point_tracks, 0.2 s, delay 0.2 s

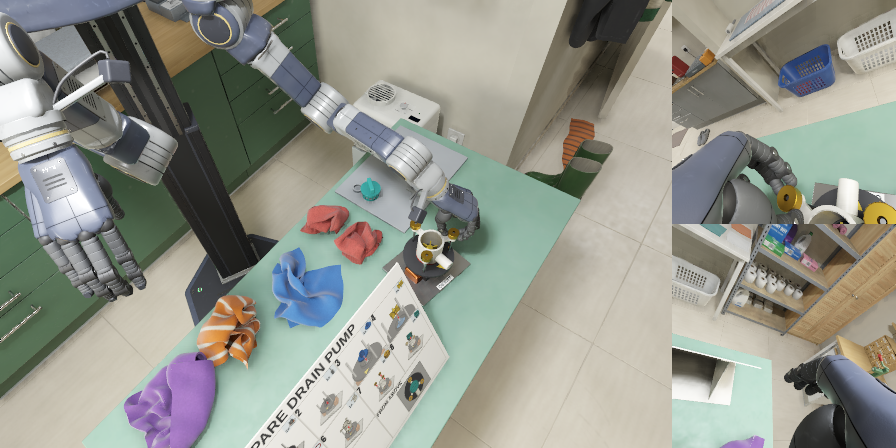R -264 27 539, 7 57 82, 44 72 -53, 96, tips 15 -12 123, 21 106 124, 4 106 125, -13 107 122, -28 104 102. L 263 19 966, 8 56 82, -98 -12 17, 20, tips 15 -29 125, 24 -64 126, 7 -64 126, -10 -40 66, -21 -39 60. Base. Camera 966, -7 -57 -82
0: (68.2, 183.3, 0.441)
1: (116.0, 211.9, 0.570)
2: (132.4, 281.8, 0.508)
3: (0.015, -0.012, 0.123)
4: (0.021, 0.106, 0.124)
5: (0.004, 0.106, 0.125)
6: (-0.013, 0.107, 0.122)
7: (-0.028, 0.104, 0.102)
10: (461.5, 198.8, 0.867)
11: (443.5, 230.3, 0.970)
12: (461.7, 232.4, 0.963)
13: (0.015, -0.029, 0.125)
14: (0.024, -0.064, 0.126)
15: (0.007, -0.064, 0.126)
16: (-0.010, -0.040, 0.066)
17: (-0.021, -0.039, 0.060)
base: (0.000, 0.000, 0.000)

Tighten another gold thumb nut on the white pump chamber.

0: (68.4, 183.2, 0.441)
1: (116.2, 211.8, 0.570)
2: (132.6, 281.7, 0.508)
10: (461.9, 198.7, 0.868)
11: (448.1, 229.7, 0.970)
12: (457.4, 233.2, 0.963)
13: (0.017, -0.056, 0.114)
14: (0.022, -0.051, 0.121)
15: (0.006, -0.051, 0.120)
16: (-0.010, -0.040, 0.063)
17: (-0.021, -0.039, 0.057)
